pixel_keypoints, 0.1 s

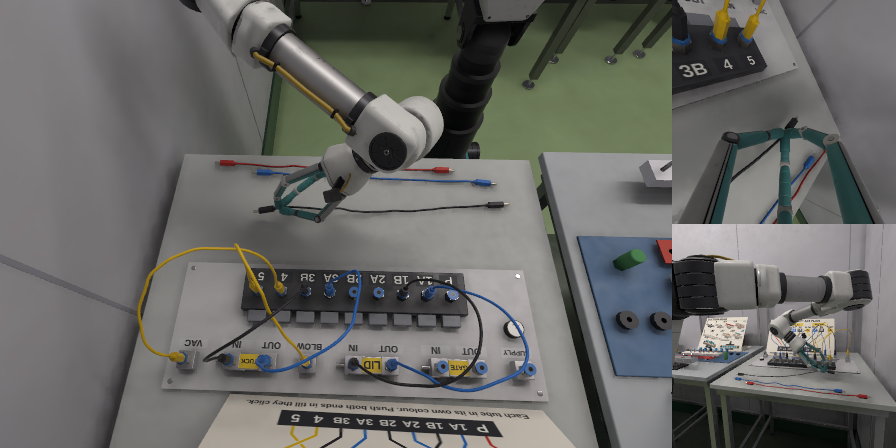R -100 -34 686, -71 34 62, -39 -92 6, 0, tips 0 -6 200, 3 3 200, -4 4 201. Base. Camera 654, -1 -43 -90

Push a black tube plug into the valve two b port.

R488426470450478479445458483t500511496i487491494m515489493 B500500500
